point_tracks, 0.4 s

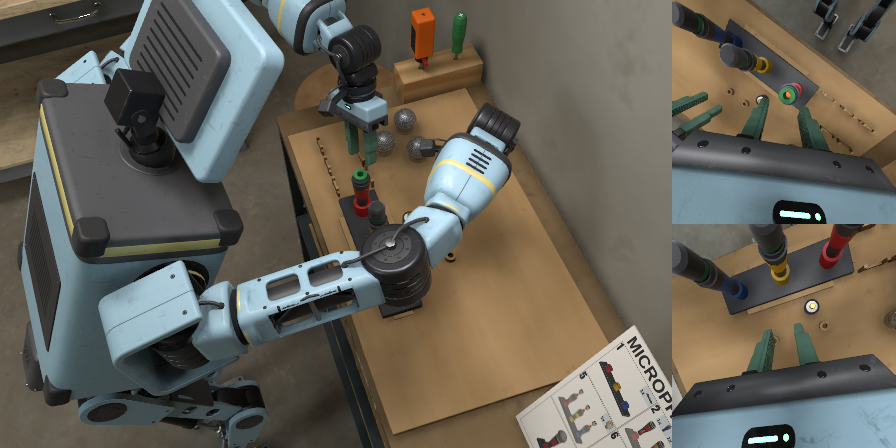R 192 -33 1395, -33 60 73, -20 -80 57, 28. L 49 -135 1416, 8 80 59, -59 -44 68, 41. Base. Camera 1291, -6 -56 -83
0: (467.2, 163.3, 1.308)
1: (441.4, 215.8, 1.381)
2: (434.2, 195.4, 1.409)
10: (357.0, 94.5, 1.345)
11: (351.2, 145.6, 1.436)
12: (371.2, 157.8, 1.395)
base: (0.000, 0.000, 0.000)

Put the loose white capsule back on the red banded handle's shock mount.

0: (467.2, 163.3, 1.308)
1: (441.3, 215.9, 1.381)
2: (434.1, 195.5, 1.409)
10: (358.4, 75.1, 1.370)
11: (353.6, 137.3, 1.432)
12: (373.5, 141.2, 1.383)
